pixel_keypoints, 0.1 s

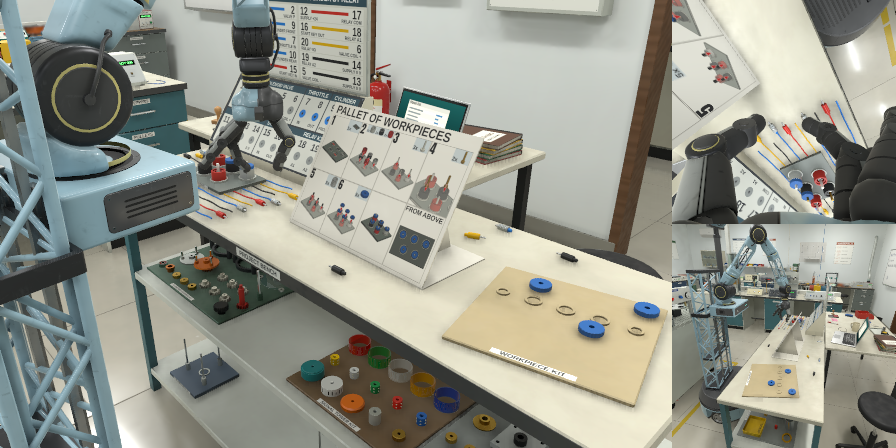R -172 -141 1364, 1 91 41, -100 5 -8, 49, tips 0 -37 176, 30 125 156, 0 35 178, -30 124 157. Base. Camera 566, -1 -91 -41

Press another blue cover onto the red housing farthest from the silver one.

R435341452455419452421421454t500499500i500500500m500501500r500500500 B500500500
